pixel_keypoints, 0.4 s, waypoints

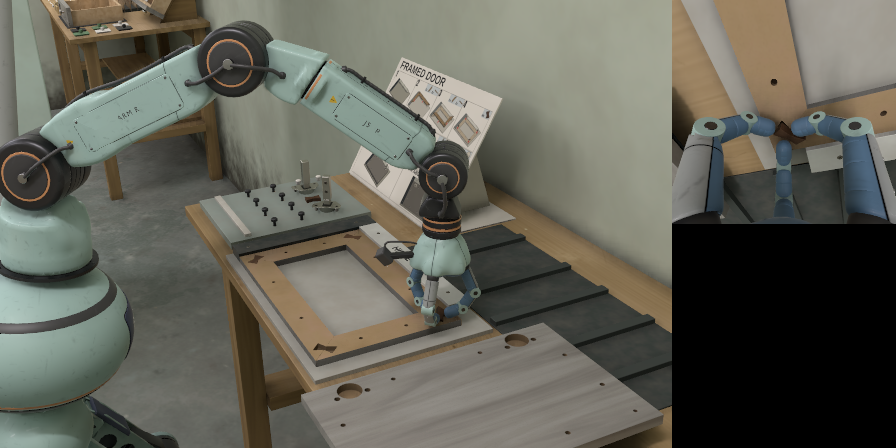R 164 150 1327, 1 92 39, 38 -36 85, 21, tips 0 -19 132, 16 9 133, -16 9 133. Base. Camera 699, -5 -91 -41

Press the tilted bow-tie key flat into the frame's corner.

R603529497596640496603622499t500500500i501501500m500500499 B500500500
